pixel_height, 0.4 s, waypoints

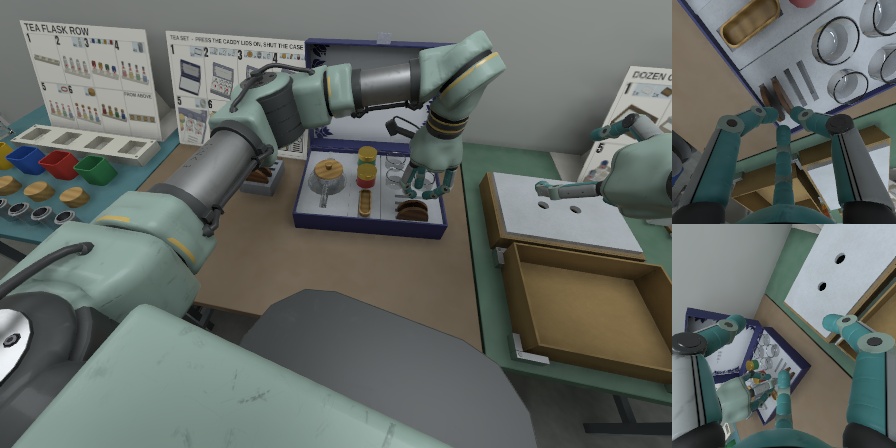R 375 271 301, 16 63 76, -16 78 -61, 95, tips 0 -56 147, 49 28 147, -48 28 147. L 175 398 394, 0 100 5, 11 -5 99, 16, tips 0 17 147, 14 -9 147, -13 -8 146. Base. Head 22 52. Camera 519, 0 79 61, 100 0 0

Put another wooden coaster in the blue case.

R584173248500500500501t500500501i500500500m500500500 L419187127500500500501t500500500i500499500m498500501 B500500500 E501500
